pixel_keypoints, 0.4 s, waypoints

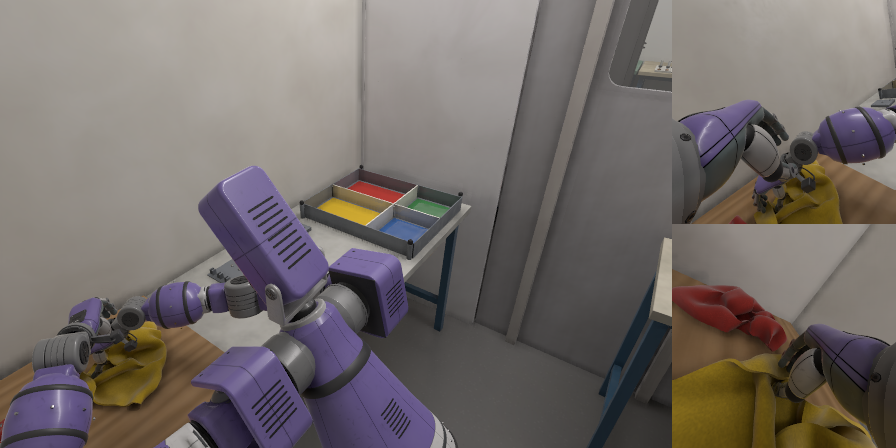R -662 401 1101, -26 87 41, -90 -7 -42, 25, tips 15 28 124, 21 68 125, 4 68 125, -13 69 122. L -508 225 946, 3 43 90, 47 79 -40, 39, tips 15 -20 124, 21 -74 125, 4 -74 125, -13 -75 122. Base. Camera 1760, -2 -85 -52

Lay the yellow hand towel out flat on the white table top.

R253673501263722503240724500t500497500i500501500m500500500r500498500 L247627500281661502275631499t500499500i500501500m500501500r500501500 B500500500
